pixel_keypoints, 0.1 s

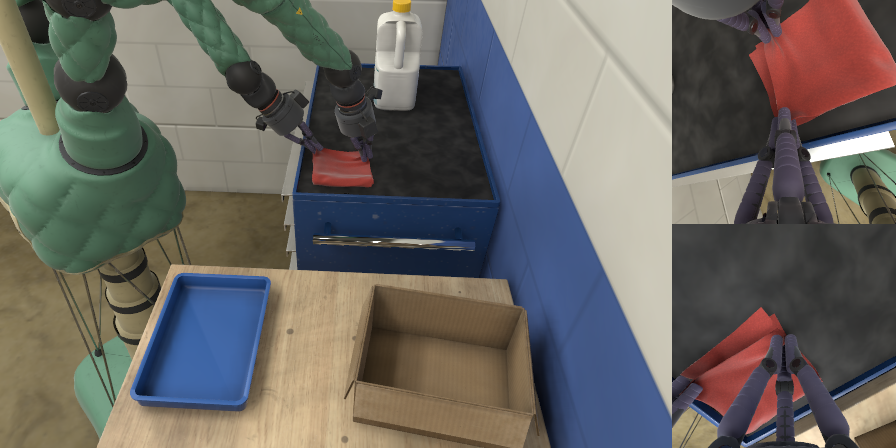R 71 -166 1213, 24 62 75, 97 -16 -17, 5. L -48 -187 1227, 61 53 58, 1 74 -68, 4. Camera 1677, 0 -74 -67

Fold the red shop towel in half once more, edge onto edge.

R518336508524395507531392508 L446333508479386509479379505
